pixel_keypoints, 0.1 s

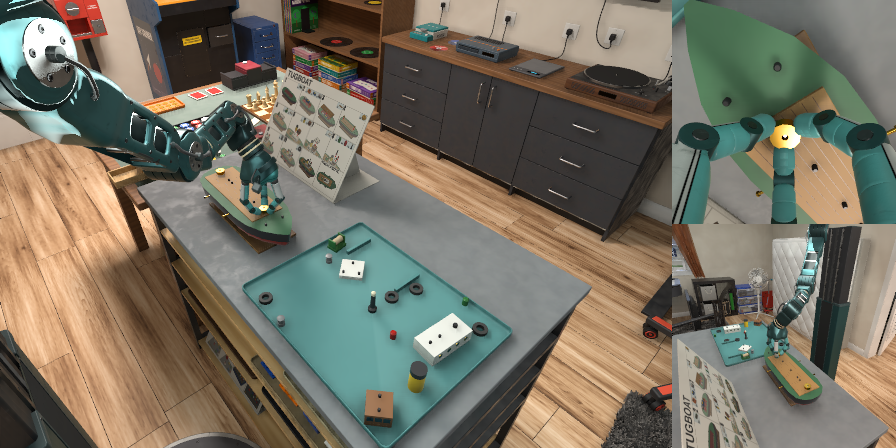R -186 -43 1097, 0 78 63, -91 -26 33, 18, tips 0 -17 152, 16 9 152, -15 9 151. Base. Camera 1586, 0 -78 -63

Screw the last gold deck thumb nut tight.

R422414500431476500425471500t500508496i489493494m509494495 B500500500
